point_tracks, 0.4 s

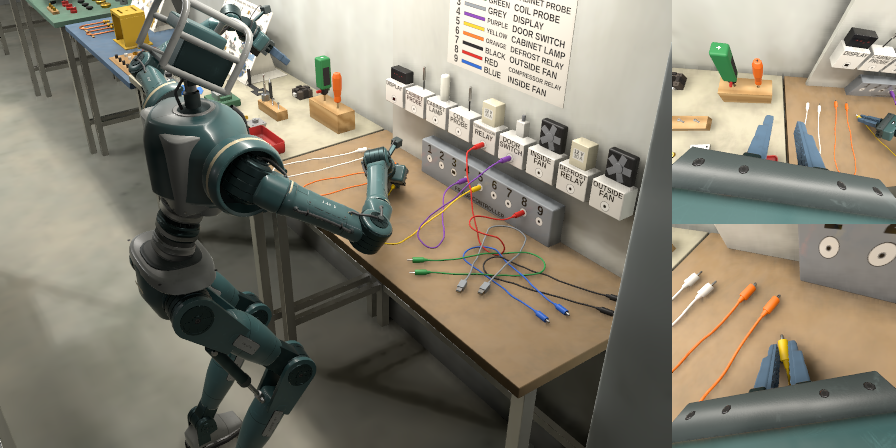R 169 -119 2090, 29 25 92, 93 16 -33, 14. L -161 -508 2196, 70 45 56, 34 48 -81, 30. Base. Camera 1021, -4 -85 -53
0: (383.7, 169.4, 1.979)
1: (387.4, 181.7, 2.095)
2: (398.4, 183.3, 2.084)
10: (252.8, 34.6, 2.129)
11: (284.9, 60.2, 2.176)
12: (280.2, 55.4, 2.216)
base: (0.000, 0.000, 0.000)

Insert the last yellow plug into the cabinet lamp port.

0: (383.3, 168.6, 1.979)
1: (389.0, 181.3, 2.093)
2: (395.7, 182.4, 2.087)
10: (253.0, 34.6, 2.129)
11: (285.1, 60.2, 2.176)
12: (280.4, 55.4, 2.217)
